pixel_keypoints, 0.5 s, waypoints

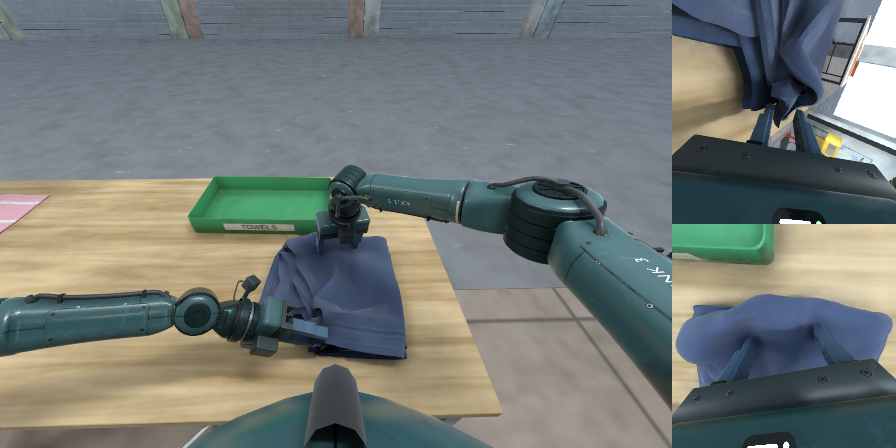R 5 55 665, -9 61 79, 96 -15 23, 79. L -37 207 493, 84 37 41, 55 -60 -58, 28. Base. Head 0 42. Camera 1347, 0 -74 -67

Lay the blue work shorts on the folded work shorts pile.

R507486500 L399645487470659487458673488 B500500500
